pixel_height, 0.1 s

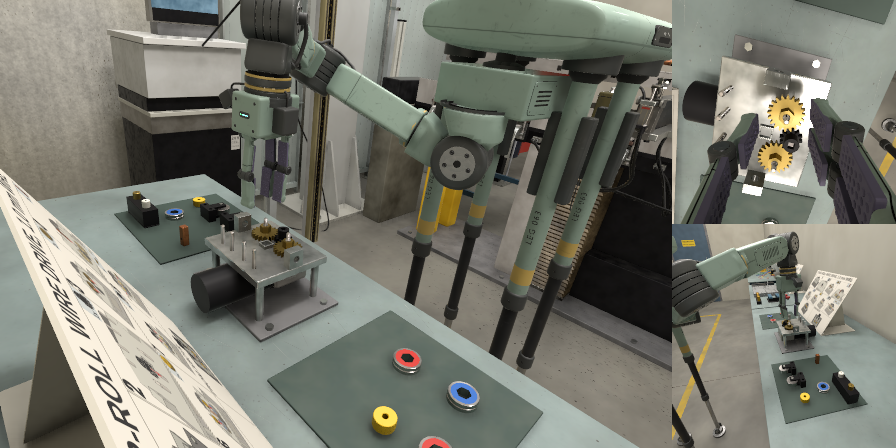R -94 235 592, -5 100 0, 56 2 83, 42. Base. Camera 390, 4 43 90, 100 -9 0

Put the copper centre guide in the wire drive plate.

R251186157500484510486 B500500500
